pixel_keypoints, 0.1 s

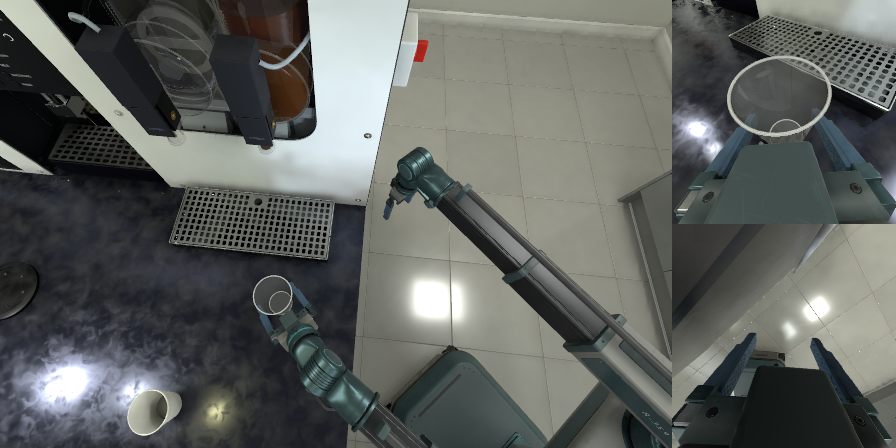R 188 -50 987, 0 38 92, 78 -58 24, 80. L -143 181 780, -50 -38 78, 80 -56 23, 80. Camera 1739, 0 -38 -92

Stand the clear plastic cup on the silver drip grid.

R568446500548488500572461500 L459655501
